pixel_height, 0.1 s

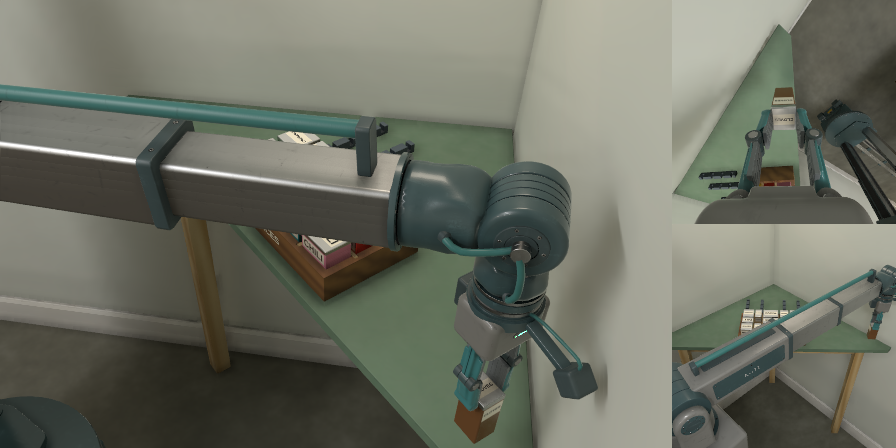R 154 576 402, 0 100 0, -85 0 -53, 29. Camera 711, 0 66 75, 100 0 0

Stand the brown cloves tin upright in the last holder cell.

R459346167500491500471
